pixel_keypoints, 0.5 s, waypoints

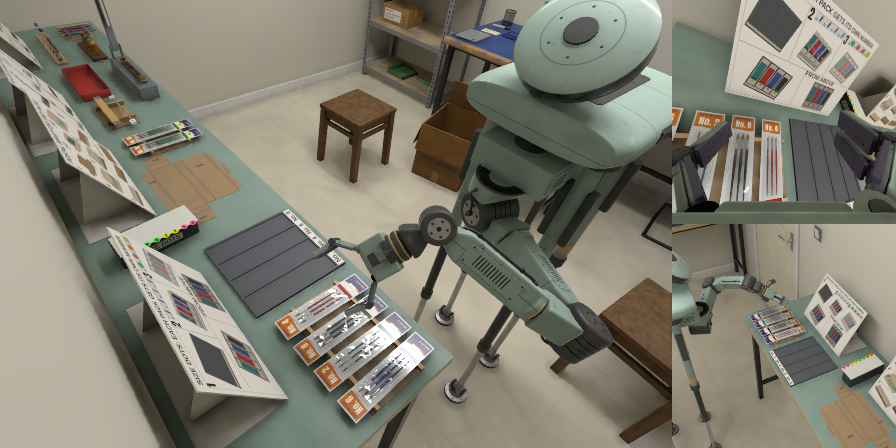R -11 125 809, -83 50 24, -48 -87 15, 120. Base. Camera 851, 6 -71 -70

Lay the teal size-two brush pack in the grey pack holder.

R579587452568690453521611501 B500500500
